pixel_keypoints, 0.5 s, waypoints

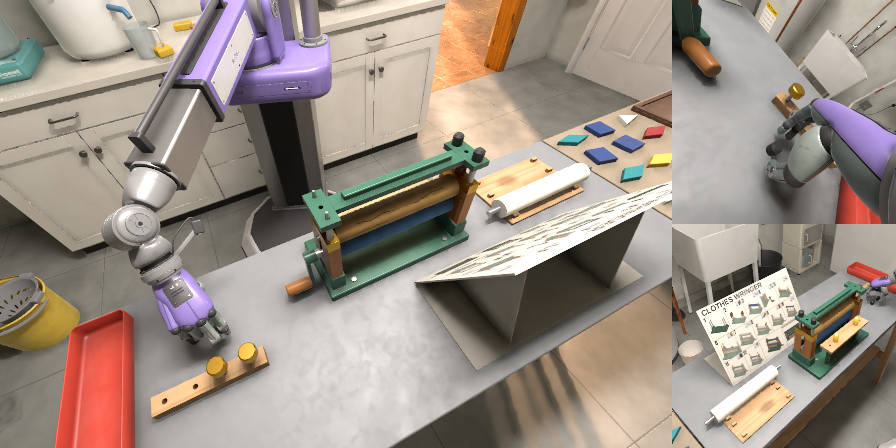R -235 191 588, 7 65 76, 63 56 -54, 42, tips 15 19 122, 24 76 123, 6 76 123, -8 31 78, -18 32 70. Base. Camera 586, -7 -65 -76

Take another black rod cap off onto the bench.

R326470219356533276377569260t500500500i500500500m500500500r500500499l500500501
